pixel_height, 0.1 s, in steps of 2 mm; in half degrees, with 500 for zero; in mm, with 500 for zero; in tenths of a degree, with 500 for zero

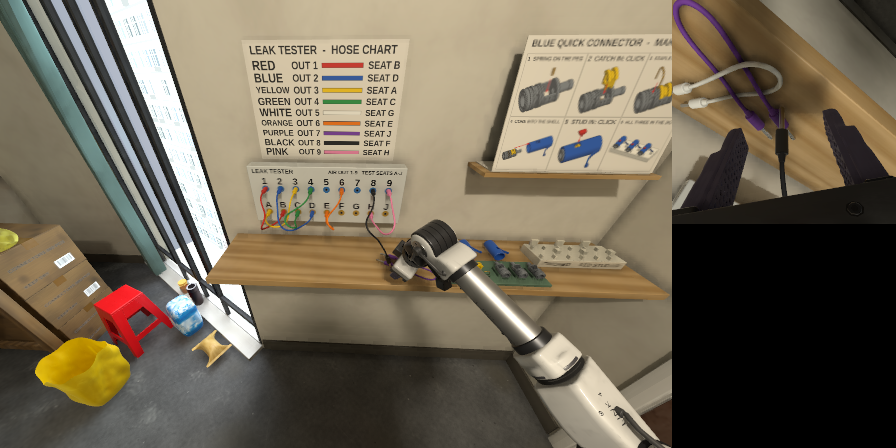R 186 446 473, -1 83 56, -65 42 -63, 60. Base. Camera 1365, 0 54 84, 100 0 0

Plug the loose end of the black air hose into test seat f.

R398267452499512506500 B500500500
